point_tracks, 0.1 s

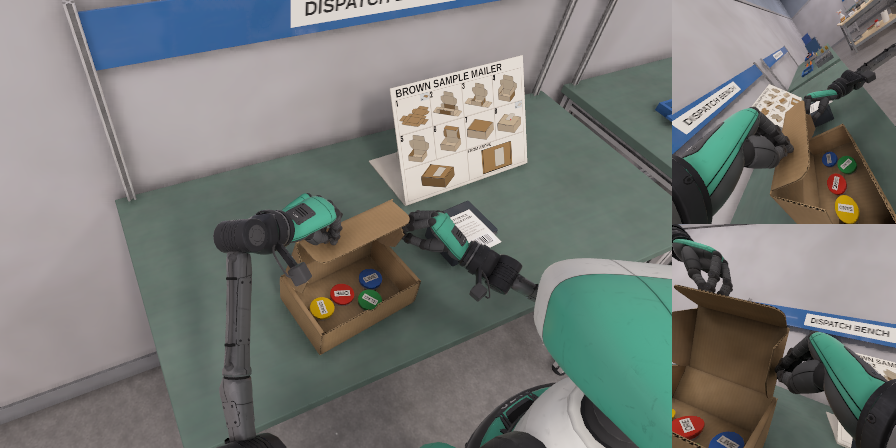R 136 20 1082, -87 4 49, -24 -91 -35, 0, tips 14 46 123, 20 52 126, 5 50 125, -12 51 122, -28 53 109. L -8 26 929, 26 39 89, -68 72 -12, 0, tips 12 -50 121, 20 -46 124, 4 -54 126, -13 -51 122, -28 -53 109. Base. Camera 1834, 7 -67 -74
0: (456.0, 231.1, 1.023)
1: (400.7, 237.0, 1.086)
2: (398.9, 228.4, 1.079)
3: (0.014, 0.046, 0.123)
4: (0.020, 0.052, 0.126)
5: (0.005, 0.050, 0.125)
6: (-0.012, 0.051, 0.122)
7: (-0.028, 0.053, 0.109)
10: (310.6, 210.4, 0.823)
11: (326.7, 241.5, 0.928)
12: (334.2, 233.5, 0.930)
13: (0.012, -0.050, 0.121)
14: (0.020, -0.046, 0.124)
15: (0.004, -0.054, 0.126)
16: (-0.013, -0.051, 0.122)
17: (-0.028, -0.053, 0.109)
base: (0.000, 0.000, 0.000)

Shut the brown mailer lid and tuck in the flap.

0: (456.6, 232.3, 1.024)
1: (401.4, 238.2, 1.086)
2: (399.5, 229.7, 1.079)
3: (0.017, 0.064, 0.114)
4: (0.020, 0.038, 0.120)
5: (0.005, 0.044, 0.122)
10: (312.1, 213.7, 0.823)
11: (328.1, 244.5, 0.928)
12: (335.6, 236.5, 0.930)
13: (0.018, -0.070, 0.111)
14: (0.019, -0.036, 0.119)
15: (0.005, -0.043, 0.121)
17: (-0.028, -0.053, 0.110)
